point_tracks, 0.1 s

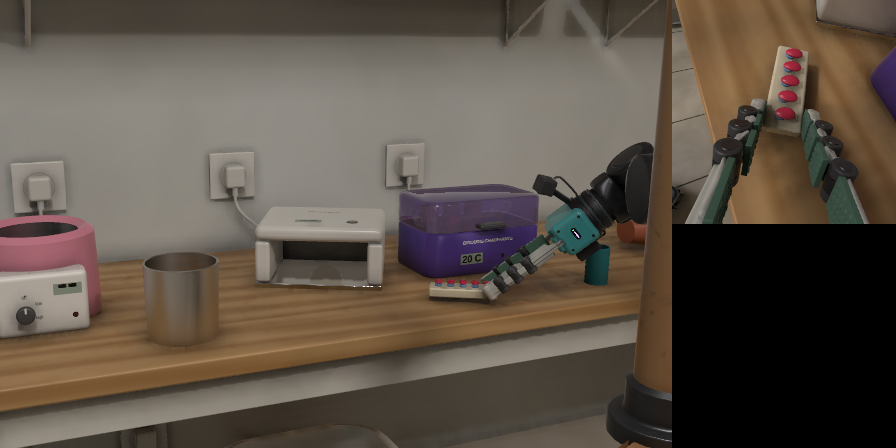R 238 86 1225, -76 60 24, 14 -21 97, 35. Camera 389, 1 -97 -22
0: (561.7, 232.7, 1.195)
1: (495.9, 286.3, 1.198)
2: (494.2, 275.9, 1.251)

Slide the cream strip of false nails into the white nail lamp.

0: (550.4, 225.1, 1.170)
1: (481.0, 276.6, 1.188)
2: (484.3, 267.6, 1.234)
